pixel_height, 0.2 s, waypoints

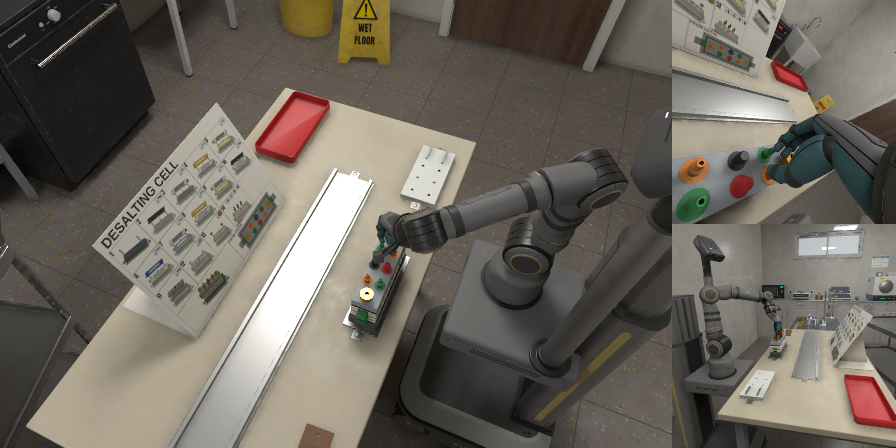R 104 900 614, -1 100 1, -27 -1 96, 17, tips 12 24 104, 20 53 105, 5 54 105. Base. Camera 1033, 0 80 60, 100 0 0

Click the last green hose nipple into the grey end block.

R386242136499500499502t500500500i501505502m500500500 B500500500
